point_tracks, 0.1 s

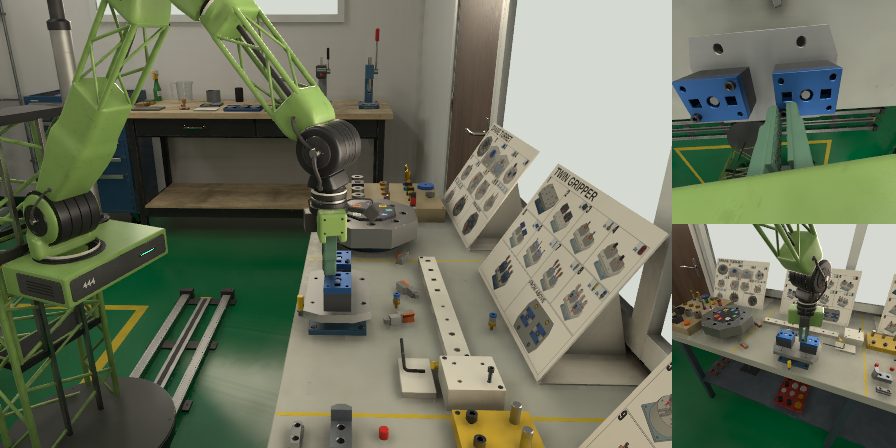R -13 95 964, 0 94 35, 15 35 -92, 8. Camera 535, 0 -94 -35
0: (328.1, 213.5, 0.922)
1: (327.2, 270.2, 0.977)
2: (329.3, 276.9, 0.951)

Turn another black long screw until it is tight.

0: (328.0, 213.4, 0.922)
1: (329.4, 271.1, 0.973)
2: (327.0, 275.8, 0.955)
